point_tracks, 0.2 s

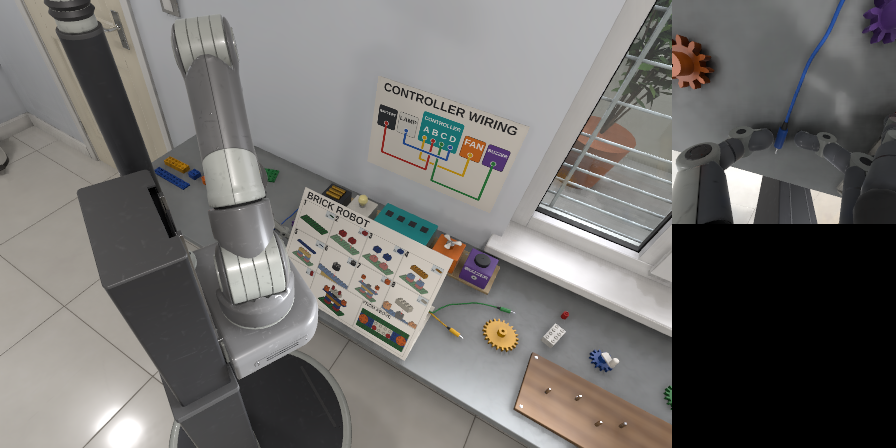R -243 71 1262, -4 68 73, 97 20 -13, 25, tips 0 -25 158, 30 125 157, 0 23 160, -30 124 157. Base. Camera 992, 5 -68 -73
0: (252.8, 219.2, 1.174)
1: (250.0, 244.3, 1.265)
2: (263.7, 247.3, 1.259)
3: (0.000, -0.025, 0.158)
4: (0.030, 0.125, 0.157)
5: (0.000, 0.023, 0.160)
6: (-0.030, 0.124, 0.157)
base: (0.000, 0.000, 0.000)

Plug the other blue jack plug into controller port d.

0: (252.9, 220.0, 1.178)
1: (250.1, 244.8, 1.269)
2: (263.8, 247.8, 1.263)
4: (0.030, 0.126, 0.156)
6: (-0.030, 0.124, 0.158)
